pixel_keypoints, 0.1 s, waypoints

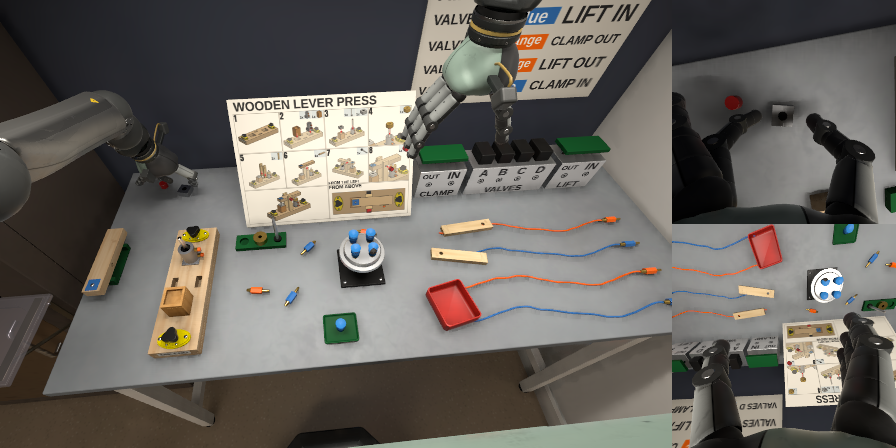R 189 -136 513, 0 62 79, -100 7 -6, 126, tips 0 -75 145, 23 74 147, 0 74 147, -23 74 147. L -412 -114 867, 6 31 95, 99 13 -10, 52, tips 0 36 145, 23 -103 129, 0 -34 147, -23 -103 129. Base. Camera 661, 0 -61 -79

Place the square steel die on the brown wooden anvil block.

R646254501664365501573373501 L317408507354443506333438505t500495500i500500500m500506500r500501500 B500500500
